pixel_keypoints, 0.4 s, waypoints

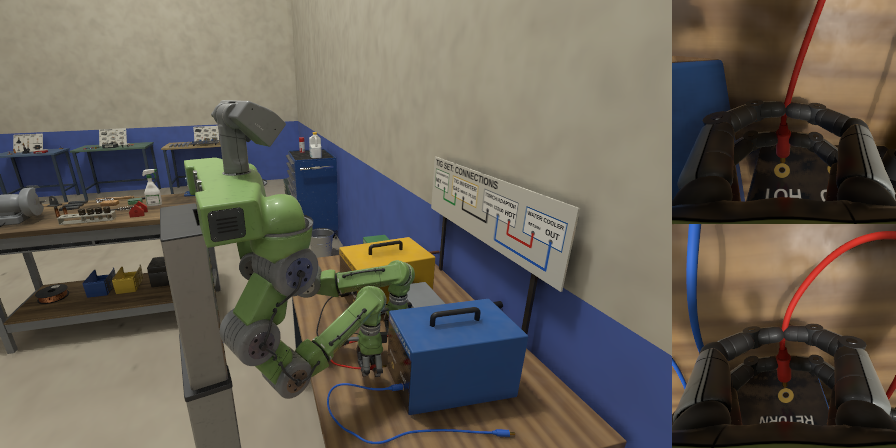R 100 456 1150, -1 94 34, -16 -34 93, 0, tips 18 -7 129, 18 7 130, -18 12 129, -18 -14 129. L 209 399 1296, 0 94 34, -22 -33 92, 0, tips 18 8 130, 18 -6 131, -18 -13 129, -18 13 129. Base. Camera 877, -2 -94 -35

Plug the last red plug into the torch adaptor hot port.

R536669502536720502534713502t500518487i500471475m500474480r500527480 L563624501560665502562671502t500481486i500529474m500528479r500473480 B500501500
